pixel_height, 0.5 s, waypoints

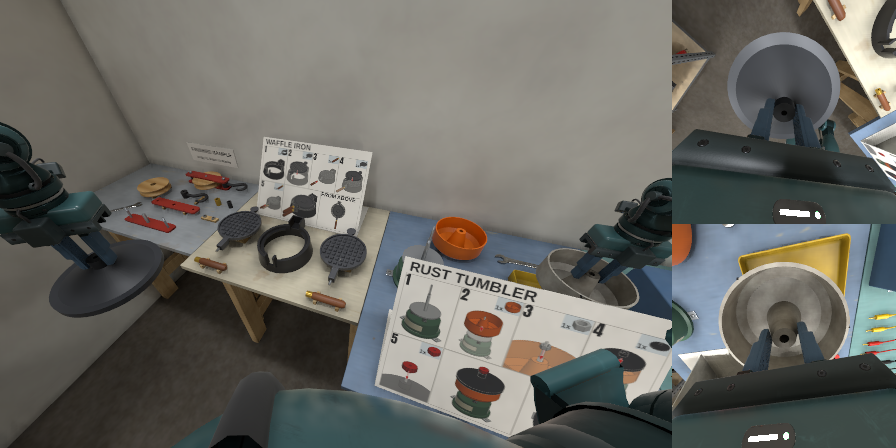R 566 438 333, -1 100 1, 96 2 -27, 36. L -422 325 282, 0 100 1, 96 0 27, 27. Base. Head -16 41. Camera 615, 0 66 76, 100 0 0

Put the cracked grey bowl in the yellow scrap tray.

R586293117499506499464 L095258289500500500474 B500500500 E500500
